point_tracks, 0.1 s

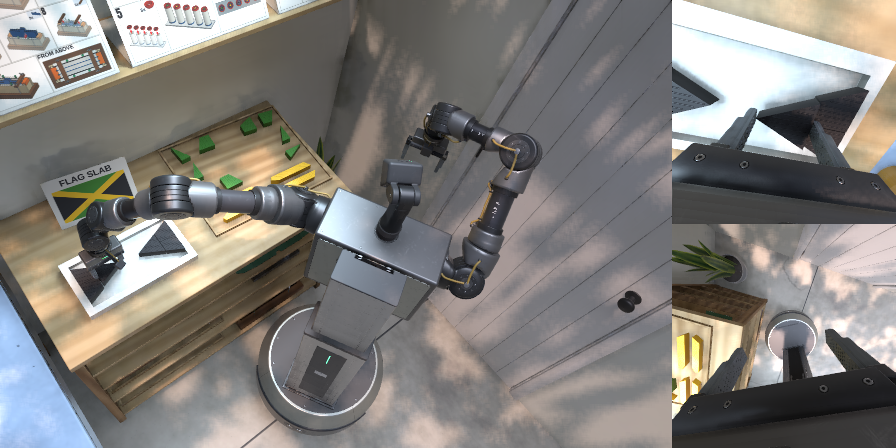R 284 -211 1741, -17 52 84, 92 39 -5, 110. L -699 134 1586, -17 52 84, -75 48 -45, 73. Base. Camera 1574, 17 -52 -84
0: (431.1, 137.1, 1.640)
1: (401.5, 153.1, 1.744)
2: (437.3, 167.9, 1.737)
10: (99.0, 247.9, 1.486)
11: (92.5, 274.6, 1.565)
12: (121.4, 258.9, 1.607)
base: (0.000, 0.000, 0.000)

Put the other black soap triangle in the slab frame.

0: (431.1, 137.1, 1.640)
1: (401.6, 153.1, 1.744)
2: (437.4, 167.9, 1.738)
10: (98.2, 248.0, 1.484)
11: (92.3, 274.4, 1.564)
12: (120.2, 259.3, 1.605)
